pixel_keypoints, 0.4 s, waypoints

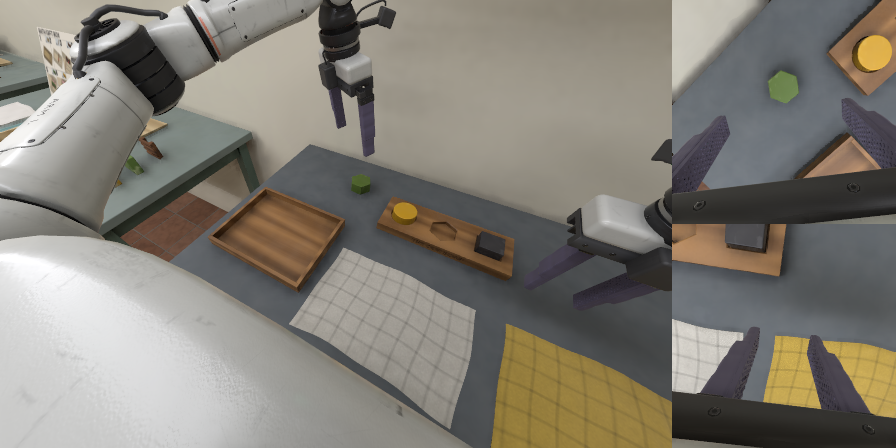R 342 102 350, 5 59 81, 87 38 -32, 55. L 42 -211 535, 19 56 80, 42 69 -58, 128. Base. Camera 450, 0 -65 -76

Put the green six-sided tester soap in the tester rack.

R797540501 L513325584530412592509377549 B500500500
